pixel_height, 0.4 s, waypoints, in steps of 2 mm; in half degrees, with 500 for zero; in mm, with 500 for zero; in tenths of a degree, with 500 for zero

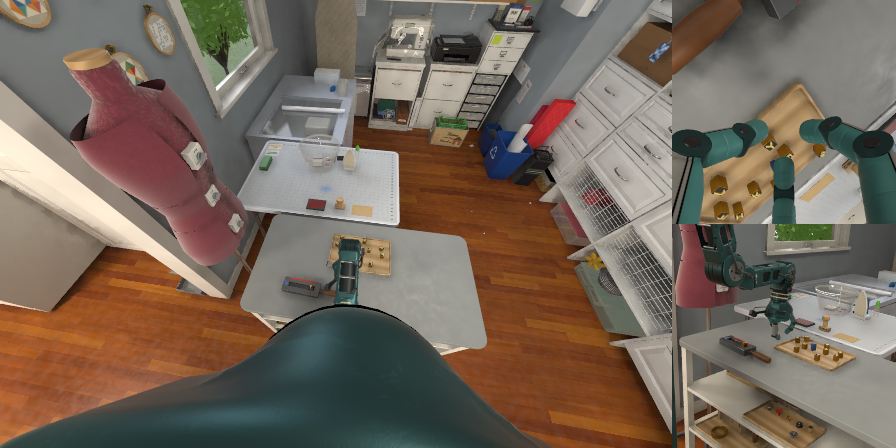R 16 844 382, -18 87 46, -20 -49 85, 31, tips 0 -24 153, 21 12 152, -20 12 152. Base. Camera 1681, 0 82 58, 100 0 0

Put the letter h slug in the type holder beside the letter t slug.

R350260422506448481499t500500499i500500500m500500500 B500500500
